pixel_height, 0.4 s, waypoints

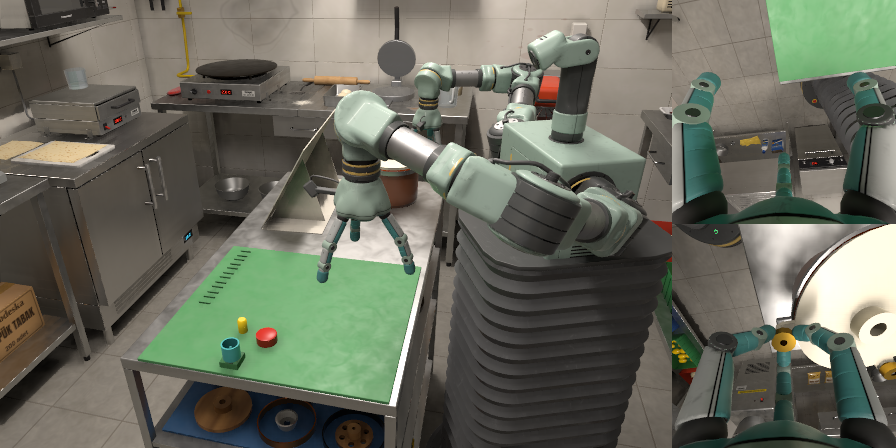R 269 613 1650, -1 100 0, -60 -1 80, 23, tips 0 -20 146, 16 10 146, -17 9 147. L 30 477 788, 0 100 0, -12 0 99, 142, tips 0 82 147, 71 -41 147, -71 -41 147. Base. Camera 779, -1 46 89, 100 3 0

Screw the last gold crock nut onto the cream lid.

R425154162500500500485t500513493i486491492m516489492 L362257303 B500500500
